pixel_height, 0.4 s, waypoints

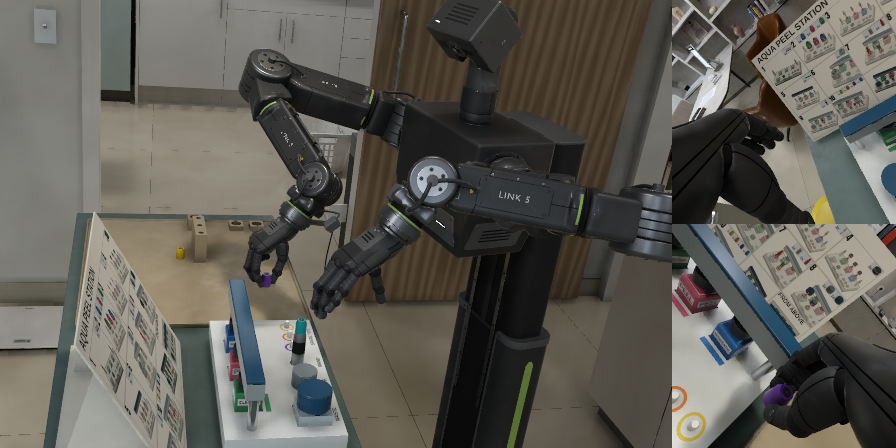R -52 709 1373, 0 100 0, -89 0 -46, 12, tips 13 27 104, 20 52 105, 5 51 105, -8 36 47, -18 35 43. L 79 547 1016, 0 100 0, 91 0 41, 81, tips 13 10 103, 18 -89 104, 3 -90 105, -11 -90 102, -24 -88 86. Base. Camera 836, 4 39 92, 99 -11 0

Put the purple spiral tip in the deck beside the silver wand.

R293314104500493500488t501508498i499495499m500497499r500500500l500500500 L349300289500500500500 B500500500
